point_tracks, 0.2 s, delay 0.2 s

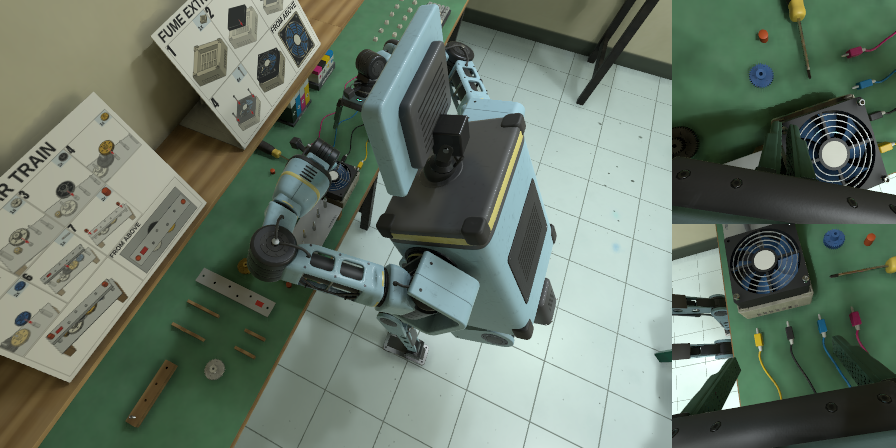R 55 -296 1288, -23 81 54, -90 -39 20, 110. L -78 -136 1219, -21 17 96, 83 -49 27, 8. Base. Camera 1892, 0 -48 -88
0: (362.0, 93.2, 1.223)
1: (370.9, 137.2, 1.275)
2: (333.8, 123.3, 1.301)
10: (315.7, 165.7, 1.103)
11: (313.0, 175.7, 1.223)
12: (305.3, 180.0, 1.215)
base: (0.000, 0.000, 0.000)

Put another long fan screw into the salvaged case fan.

0: (362.0, 93.2, 1.223)
1: (370.9, 137.3, 1.275)
2: (333.8, 123.4, 1.301)
10: (315.8, 167.0, 1.109)
11: (312.1, 177.5, 1.227)
12: (306.6, 180.5, 1.222)
